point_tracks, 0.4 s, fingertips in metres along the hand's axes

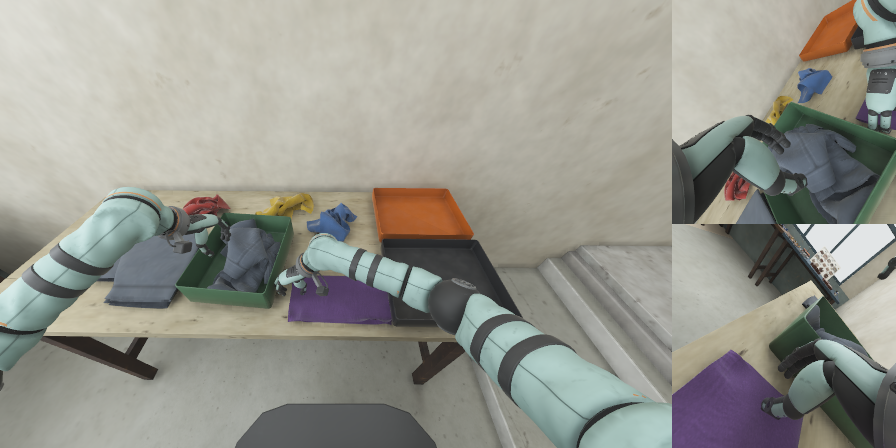R -125 197 648, 1 71 70, -100 -2 2, 39, tips 13 13 104, 18 65 105, 3 65 105. L -291 51 553, 0 72 70, -34 66 -67, 40, tips 13 -13 104, 18 -65 105, 4 -66 105. Base. Head 0 40. Camera 1428, 0 -71 -70
0: (285.3, 267.2, 0.564)
1: (302.2, 291.2, 0.648)
2: (281.8, 290.7, 0.649)
3 thumb: (0.013, 0.013, 0.104)
4 index: (0.018, 0.065, 0.105)
5 middle: (0.003, 0.065, 0.105)
10: (196.0, 206.2, 0.469)
11: (208.4, 252.6, 0.533)
12: (225.1, 235.1, 0.573)
13 thumb: (0.013, -0.013, 0.104)
14 index: (0.018, -0.065, 0.105)
15 middle: (0.004, -0.066, 0.105)
base: (0.000, 0.000, 0.000)
head: (0.000, 0.699)

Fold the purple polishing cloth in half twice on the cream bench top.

0: (284.2, 268.9, 0.569)
1: (301.1, 292.3, 0.653)
2: (280.8, 291.8, 0.655)
3 thumb: (0.013, 0.014, 0.104)
4 index: (0.017, 0.065, 0.105)
10: (196.1, 206.3, 0.470)
11: (208.3, 252.7, 0.533)
12: (225.2, 235.2, 0.574)
13 thumb: (0.013, -0.014, 0.105)
